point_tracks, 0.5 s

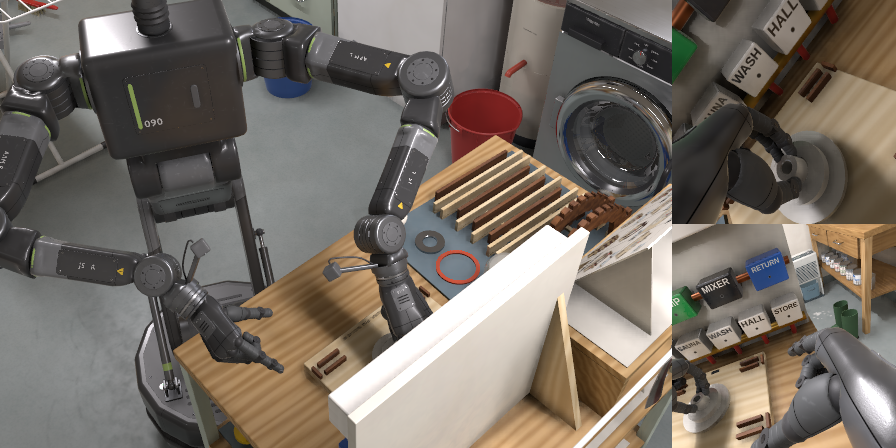R -110 198 1325, 81 25 53, 22 71 -67, 72, tips 15 -12 123, 15 105 124, 6 44 74, -10 40 66, -22 39 60. L 120 223 1422, 9 68 73, -39 -65 65, 21, tips 15 -26 124, 24 -62 125, 6 -63 125, -10 -43 56, -22 -42 51. Base. Camera 2107, -2 -69 -72
0: (207.9, 326.0, 1.261)
1: (266.5, 317.6, 1.356)
2: (275.3, 361.0, 1.294)
3: (0.015, -0.012, 0.123)
4: (0.015, 0.105, 0.124)
5: (0.006, 0.044, 0.074)
6: (-0.010, 0.040, 0.066)
7: (-0.022, 0.039, 0.060)
10: (398.5, 305.3, 1.334)
11: (395.6, 336.3, 1.435)
12: (405.5, 353.1, 1.408)
13: (0.015, -0.026, 0.124)
14: (0.024, -0.062, 0.125)
15: (0.006, -0.063, 0.125)
16: (-0.010, -0.043, 0.056)
17: (-0.022, -0.042, 0.051)
base: (0.000, 0.000, 0.000)

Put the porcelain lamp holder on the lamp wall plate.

0: (207.8, 326.2, 1.261)
1: (266.5, 317.8, 1.355)
2: (275.3, 361.1, 1.294)
4: (0.015, 0.106, 0.124)
5: (0.006, 0.044, 0.075)
6: (-0.009, 0.040, 0.066)
7: (-0.021, 0.039, 0.060)
10: (386.4, 296.5, 1.349)
11: (386.3, 330.2, 1.446)
12: (392.4, 340.8, 1.429)
13: (0.016, -0.045, 0.119)
14: (0.023, -0.053, 0.123)
15: (0.005, -0.052, 0.121)
16: (-0.011, -0.044, 0.056)
